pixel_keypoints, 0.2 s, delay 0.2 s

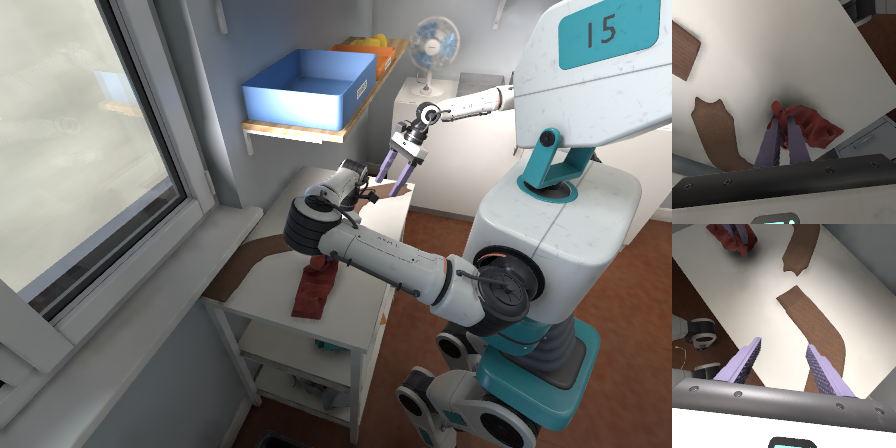R 168 -127 1108, -42 80 42, -43 -59 69, 79. L -24 86 953, -25 82 52, 48 57 -66, 12. Base. Camera 1545, -2 -75 -66

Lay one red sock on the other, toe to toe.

R567395500 L489497475490549492485543485 B500500500
